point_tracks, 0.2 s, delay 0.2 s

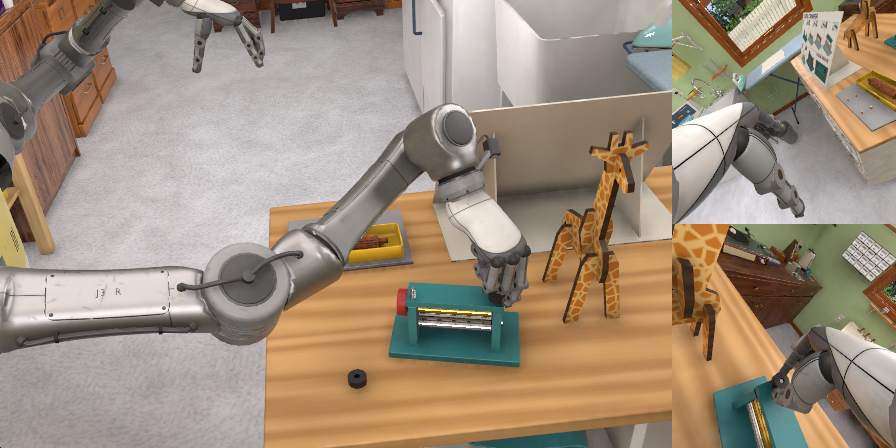R 228 94 995, 8 83 55, 50 44 -74, 12, tips 15 31 134, 17 70 135, 7 49 68, -11 47 60. L -214 -317 1402, 8 83 55, -98 16 -10, 104, tips 9 10 133, 25 -112 135, 6 -113 135, -11 -113 131. Camera 758, -8 -83 -55
0: (501.2, 218.9, 0.929)
1: (489.7, 284.5, 1.007)
2: (505.2, 296.3, 0.983)
3: (0.015, 0.031, 0.134)
4: (0.017, 0.070, 0.135)
5: (0.007, 0.049, 0.068)
6: (-0.011, 0.047, 0.060)
10: (216.0, 1.7, 1.336)
11: (195.2, 67.1, 1.396)
12: (257.7, 58.3, 1.408)
13: (0.009, 0.010, 0.133)
14: (0.025, -0.112, 0.135)
15: (0.006, -0.113, 0.135)
16: (-0.011, -0.113, 0.131)

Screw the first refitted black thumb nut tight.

0: (501.4, 219.0, 0.929)
1: (488.5, 283.7, 1.009)
2: (506.7, 297.5, 0.981)
3: (0.015, 0.027, 0.134)
4: (0.017, 0.073, 0.135)
5: (0.007, 0.048, 0.074)
6: (-0.011, 0.045, 0.065)
